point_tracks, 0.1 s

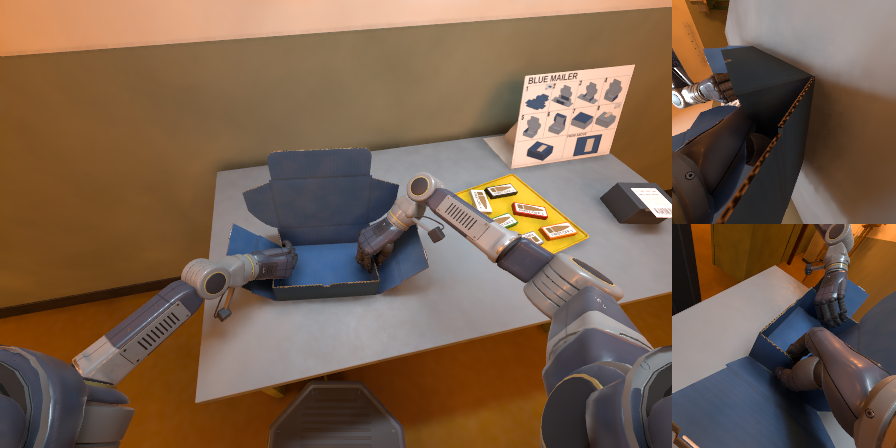R 98 111 692, 0 75 66, -95 20 -22, 0, tips 16 44 123, 20 56 127, 4 55 125, -12 45 120, -28 50 109. L -143 87 720, -1 -25 97, -98 -19 -6, 0, tips 15 -43 122, 23 -57 126, 3 -51 125, -12 -46 122, -27 -48 109. Base. Head 0 53. Camera 656, 0 -61 -80
0: (377.2, 232.3, 0.613)
1: (375.9, 264.7, 0.694)
2: (368.8, 266.5, 0.690)
3: (0.016, 0.044, 0.123)
4: (0.020, 0.056, 0.127)
5: (0.004, 0.055, 0.125)
6: (-0.012, 0.045, 0.120)
7: (-0.028, 0.050, 0.109)
10: (272.6, 274.6, 0.604)
11: (278.5, 254.4, 0.719)
12: (285.8, 255.7, 0.720)
13: (0.015, -0.043, 0.122)
14: (0.023, -0.057, 0.126)
15: (0.003, -0.051, 0.125)
16: (-0.012, -0.046, 0.122)
17: (-0.027, -0.048, 0.109)
base: (0.000, 0.000, 0.000)
head: (0.001, 0.920)

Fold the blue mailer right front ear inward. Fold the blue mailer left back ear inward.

0: (377.0, 232.2, 0.614)
1: (375.8, 264.5, 0.696)
2: (368.8, 266.3, 0.691)
3: (0.016, 0.043, 0.123)
4: (0.021, 0.057, 0.127)
5: (0.004, 0.056, 0.125)
6: (-0.012, 0.046, 0.120)
7: (-0.028, 0.051, 0.109)
10: (272.3, 276.3, 0.614)
11: (278.1, 255.9, 0.729)
12: (285.3, 257.3, 0.730)
13: (0.020, -0.073, 0.106)
14: (0.020, -0.035, 0.115)
15: (0.005, -0.041, 0.120)
16: (-0.011, -0.042, 0.119)
